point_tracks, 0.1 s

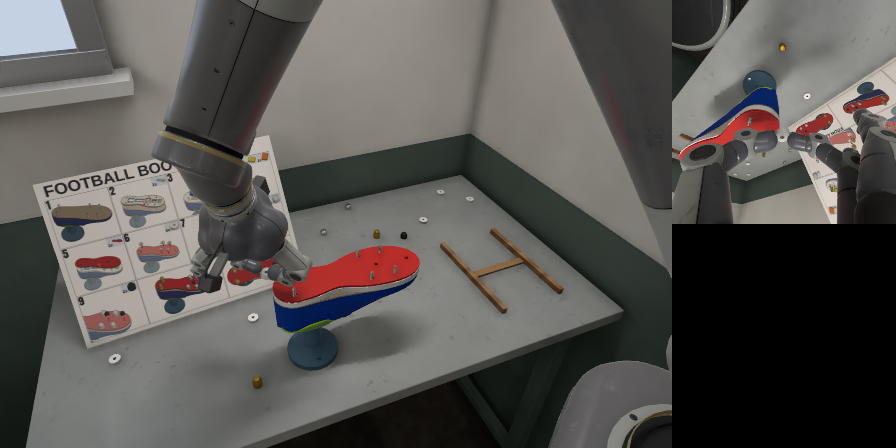R -108 72 687, 9 55 83, -93 -24 26, 11, tips 0 -20 158, 30 99 175, 0 14 161, -30 99 175. Base. Camera 656, -2 -81 -59
0: (243.8, 227.5, 0.588)
1: (273.1, 273.7, 0.683)
2: (254.7, 268.1, 0.691)
3: (0.000, -0.020, 0.158)
4: (0.030, 0.099, 0.175)
5: (0.000, 0.014, 0.161)
6: (-0.030, 0.099, 0.175)
base: (0.000, 0.000, 0.000)

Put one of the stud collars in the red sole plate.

0: (262.8, 215.5, 0.602)
1: (285.7, 261.2, 0.699)
2: (274.0, 257.9, 0.704)
3: (0.000, -0.016, 0.156)
4: (0.030, 0.096, 0.175)
5: (0.000, 0.007, 0.157)
6: (-0.030, 0.098, 0.175)
